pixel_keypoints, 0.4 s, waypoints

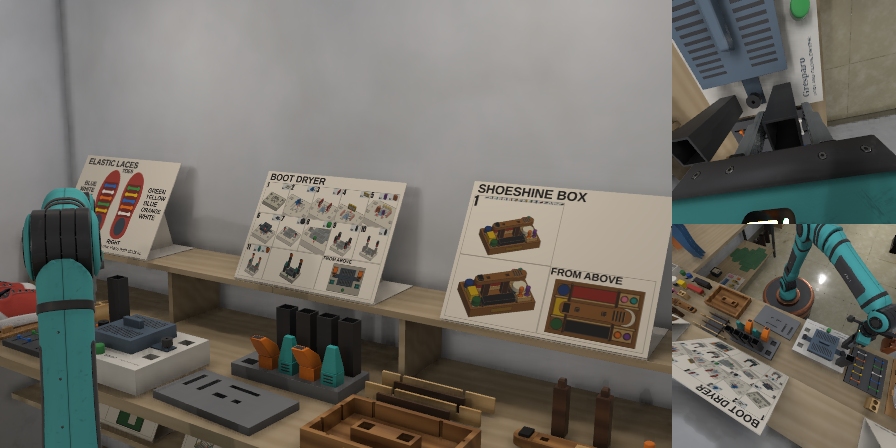R -614 187 1795, 0 98 19, -56 16 -81, 48. Camera 1461, 0 -98 -19

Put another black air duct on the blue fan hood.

R243537499257604497236613500
